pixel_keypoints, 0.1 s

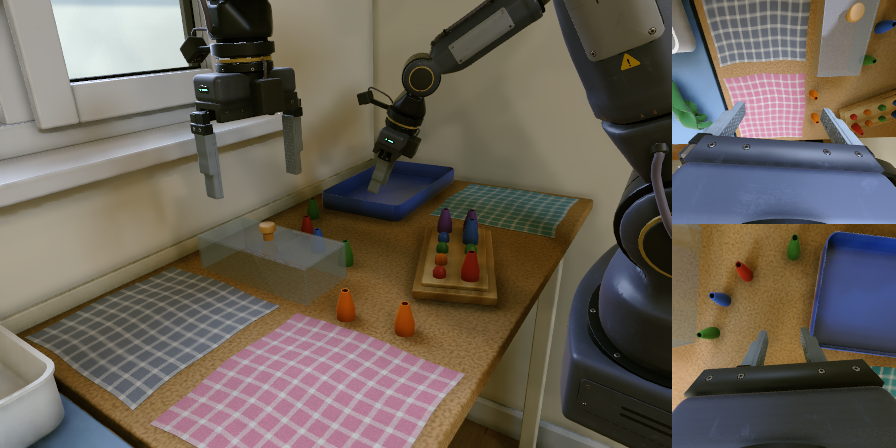R 86 -84 977, -30 82 49, 37 -37 85, 46. L -96 -59 589, 4 93 37, 68 -30 67, 110. Base. Camera 397, -4 -93 -37

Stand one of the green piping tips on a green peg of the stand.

R542356528513440531526426528 L409272500
